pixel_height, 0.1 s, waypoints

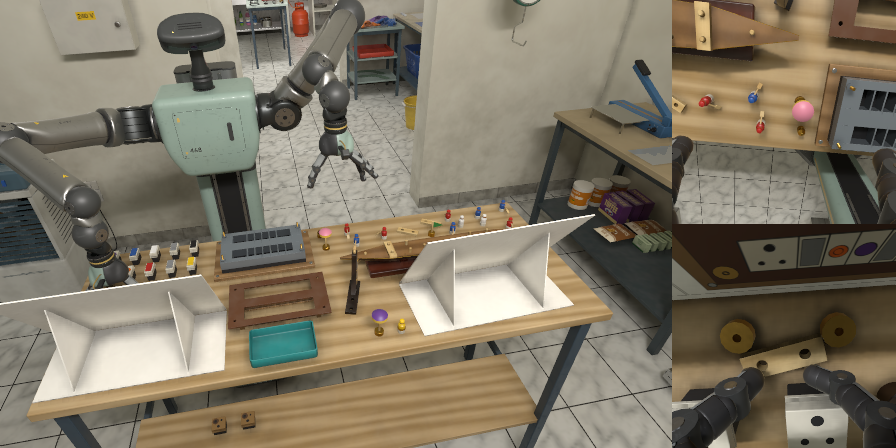R -604 816 809, 0 100 0, -98 0 -19, 28, tips 0 -24 145, 23 102 129, 0 22 147, -23 102 129. L -16 583 1030, 0 100 0, -98 0 -20, 126, tips 0 76 145, 23 -102 129, 0 -74 147, -23 -102 129. Base. Camera 850, -2 58 81, 100 3 0

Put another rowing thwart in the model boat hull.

R121301034500498500514t500492500i500500500m500509500r500500500 L336179266500500500500t500500500i500499499r500499499 B500499500
